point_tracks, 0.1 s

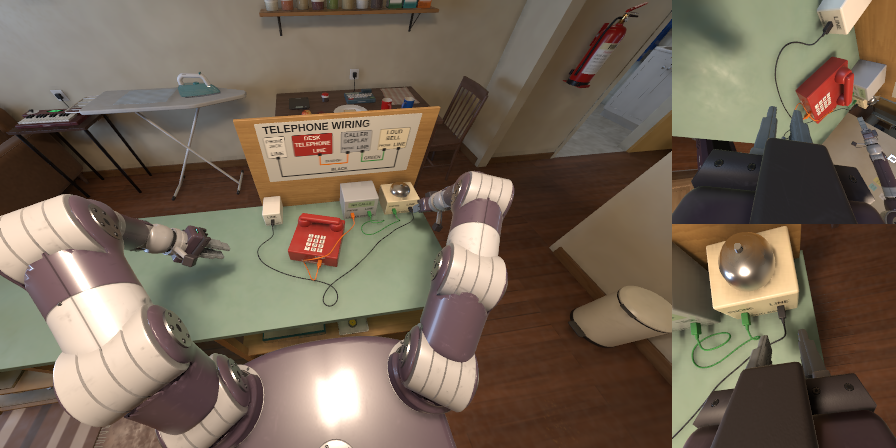R 347 -63 921, -7 9 99, 99 -10 8, 40. L -352 82 698, 45 26 85, 64 -76 -11, 22. Base. Camera 775, 0 -64 -77
0: (435.4, 202.2, 0.802)
1: (413.2, 208.2, 0.919)
2: (427.3, 206.8, 0.924)
10: (180.6, 242.4, 0.596)
11: (224.9, 244.7, 0.696)
12: (216.9, 254.8, 0.700)
base: (0.000, 0.000, 0.000)

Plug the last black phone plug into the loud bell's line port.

0: (443.1, 198.1, 0.754)
1: (418.6, 205.2, 0.871)
2: (433.4, 203.7, 0.876)
10: (180.6, 242.4, 0.596)
11: (224.8, 244.7, 0.696)
12: (216.9, 254.8, 0.700)
